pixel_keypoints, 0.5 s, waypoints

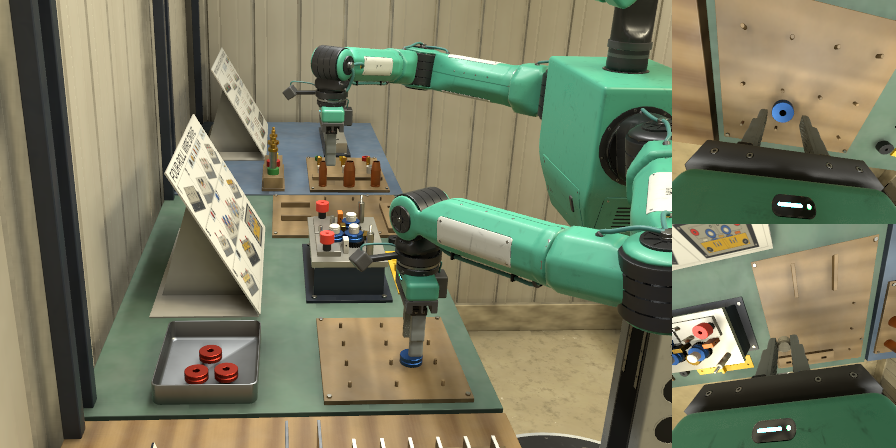R -12 -144 1678, -2 93 36, -7 -36 93, 19. L 119 179 1186, -2 93 36, -7 -36 93, 48. Base. Camera 633, 3 -93 -36

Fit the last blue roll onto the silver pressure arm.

R495321500494403505493399495 L581589508573676508580709508 B500500500
